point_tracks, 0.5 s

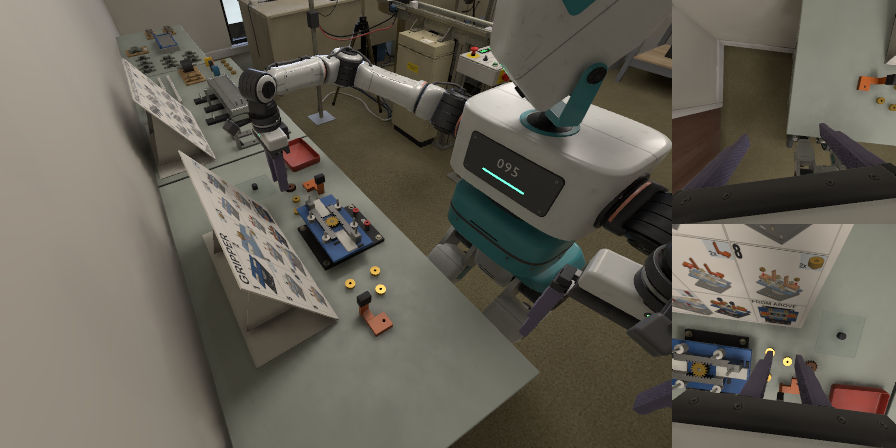R -151 -116 863, 6 68 73, -50 -61 62, 40. L 324 180 418, 5 68 73, -70 -50 51, 128. Base. Camera 651, -5 -68 -73
0: (270.1, 142.0, 0.776)
1: (283.7, 186.3, 0.845)
2: (275.2, 174.6, 0.882)
10: (640.8, 317.4, 0.331)
11: (524.6, 322.9, 0.456)
12: (649.1, 404.0, 0.380)
base: (0.000, 0.000, 0.000)

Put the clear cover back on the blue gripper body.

0: (248.4, 143.5, 0.857)
1: (262.1, 183.8, 0.926)
2: (255.1, 173.1, 0.963)
10: (640.9, 317.3, 0.331)
11: (524.7, 322.9, 0.456)
12: (649.2, 404.0, 0.380)
